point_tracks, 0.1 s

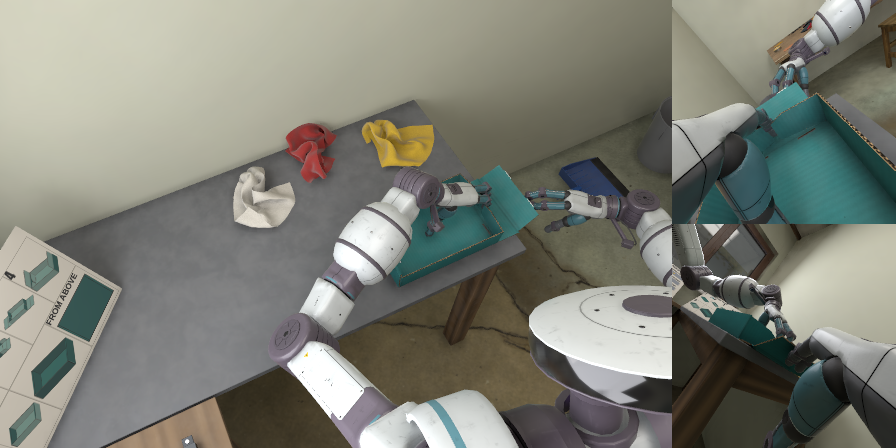R 562 -21 1512, -73 25 63, -66 -48 -58, 119, tips 21 -14 152, 30 130 153, 6 131 155. L 325 -15 1456, 13 47 87, -89 45 -11, 119, tips 21 28 143, 28 -138 143, 6 -146 141. Base. Camera 2007, -4 -52 -85
0: (582.2, 203.7, 1.436)
1: (548.9, 227.2, 1.552)
2: (526.5, 202.8, 1.472)
3: (0.021, -0.014, 0.152)
4: (0.030, 0.130, 0.153)
5: (0.006, 0.131, 0.155)
10: (460.0, 193.9, 1.352)
11: (434.3, 229.1, 1.449)
12: (479.2, 205.8, 1.464)
13: (0.021, 0.028, 0.143)
14: (0.028, -0.138, 0.143)
15: (0.006, -0.146, 0.141)
base: (0.000, 0.000, 0.000)

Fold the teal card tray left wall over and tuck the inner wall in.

0: (582.0, 203.5, 1.437)
1: (548.8, 227.0, 1.553)
2: (526.3, 202.6, 1.473)
3: (0.022, -0.013, 0.152)
4: (0.029, 0.130, 0.153)
5: (0.006, 0.130, 0.155)
10: (457.0, 197.0, 1.356)
11: (433.7, 231.2, 1.456)
12: (478.7, 207.1, 1.465)
13: (0.021, 0.010, 0.150)
14: (0.029, -0.133, 0.146)
15: (0.006, -0.142, 0.143)
